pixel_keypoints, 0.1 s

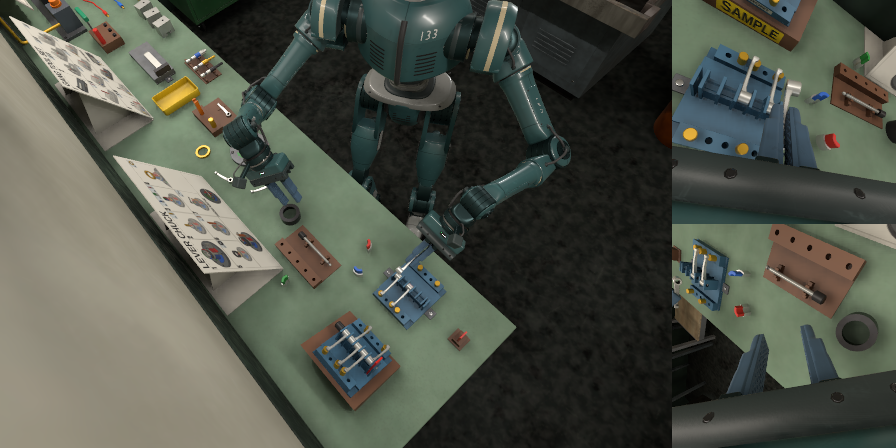R -116 -65 1039, 49 68 55, -82 14 55, 34. L 188 88 1003, -62 65 43, -70 -71 7, 4. Base. Camera 1062, -7 -44 -90

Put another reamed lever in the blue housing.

R419404512454450519438459513 L617517514578559513582566513 B500500500
